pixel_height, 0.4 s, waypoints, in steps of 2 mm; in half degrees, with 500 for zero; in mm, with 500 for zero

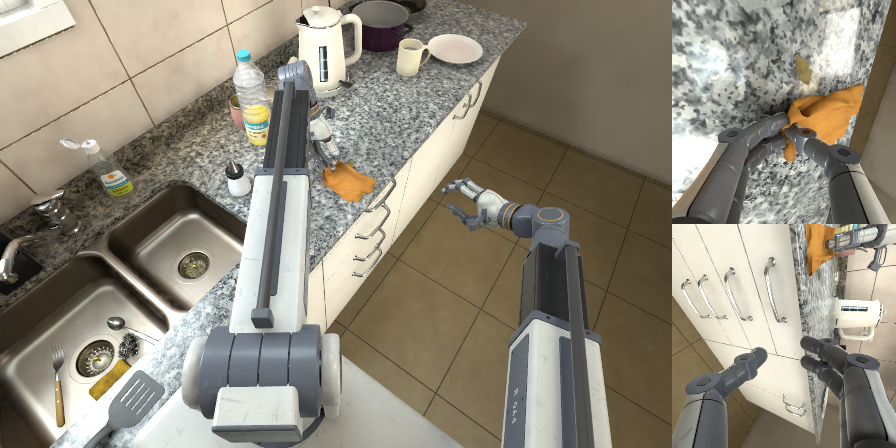R 291 705 567, -55 47 69, -28 -88 38, 35, tips 0 -27 146, 12 25 147, -12 26 147. L -19 708 685, 30 93 -23, 74 -38 -56, 0, tips 0 10 146, 12 -3 147, -12 -3 147. Camera 1634, 0 82 57, 100 0 0

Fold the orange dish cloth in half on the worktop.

R451198465500500500501t500500500i500500500m500500500 L330161473503494504500t500494498i500506498m500503498
